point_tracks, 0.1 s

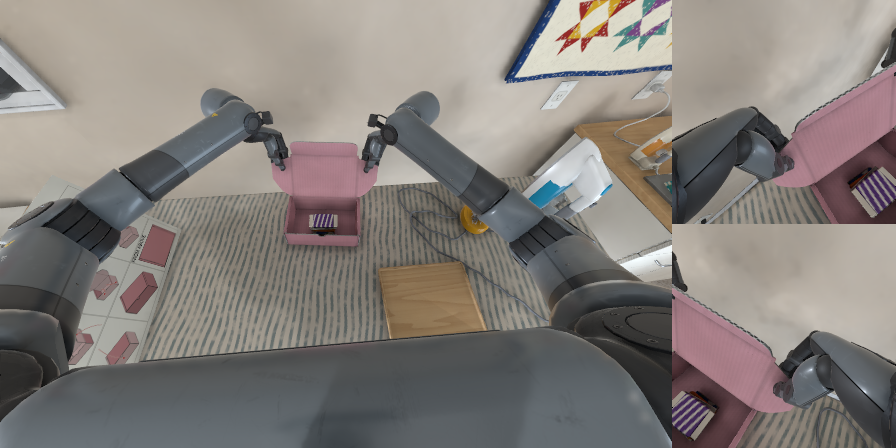R 89 -169 718, -30 73 62, -11 -67 74, 0, tips 17 37 123, 24 53 125, 6 50 124, -13 48 121. L -156 -175 721, 28 75 60, -16 66 -74, 0, tips 17 -39 123, 24 -55 125, 6 -53 125, -13 -49 121. Base. Head -5 59. Camera 1591, 0 -51 -86
0: (382.9, 125.2, 0.644)
1: (366.2, 166.9, 0.711)
2: (364.9, 163.5, 0.726)
3: (0.017, 0.037, 0.123)
4: (0.024, 0.053, 0.125)
5: (0.006, 0.050, 0.124)
6: (-0.013, 0.048, 0.121)
10: (262.9, 122.7, 0.649)
11: (280.6, 165.0, 0.714)
12: (282.8, 161.7, 0.728)
13: (0.017, -0.039, 0.123)
14: (0.024, -0.055, 0.125)
15: (0.006, -0.053, 0.125)
16: (-0.013, -0.049, 0.121)
base: (0.000, 0.000, 0.000)
head: (-0.079, 1.032)

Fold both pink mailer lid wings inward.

0: (381.7, 125.2, 0.640)
1: (365.6, 167.4, 0.706)
2: (365.0, 164.1, 0.722)
3: (0.018, 0.047, 0.119)
4: (0.023, 0.046, 0.122)
5: (0.006, 0.048, 0.123)
10: (263.5, 122.7, 0.644)
11: (280.8, 165.4, 0.709)
12: (282.2, 162.4, 0.724)
13: (0.018, -0.051, 0.120)
14: (0.023, -0.050, 0.123)
15: (0.006, -0.050, 0.123)
16: (-0.013, -0.047, 0.120)
head: (-0.077, 1.031)
